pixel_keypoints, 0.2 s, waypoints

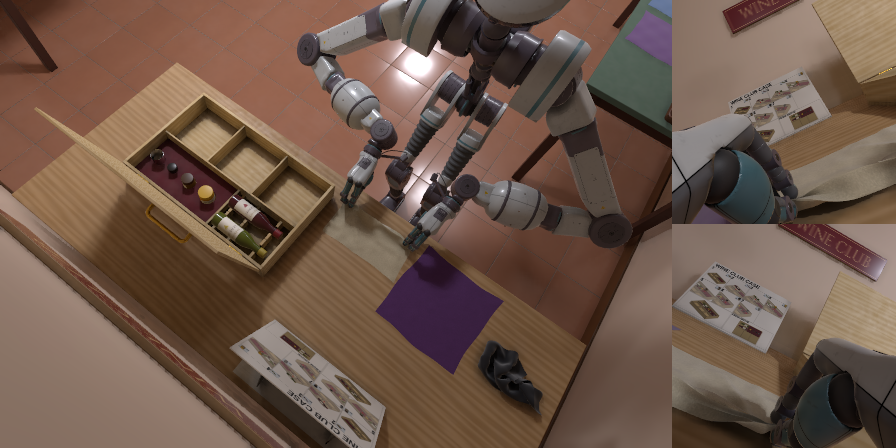R 52 -79 1507, -31 77 56, -51 36 -78, 0, tips 21 45 155, 30 63 155, 5 62 155. L 247 61 1464, -49 64 60, 41 -44 80, 0, tips 21 -46 153, 31 -63 155, 6 -64 154. Base. Camera 2197, 8 -40 -91

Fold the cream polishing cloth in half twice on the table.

R526420499516461503512466497t501510497i500499499m501501499 L595490499574523500572527500t500495499i499499499m499497500 B500500500
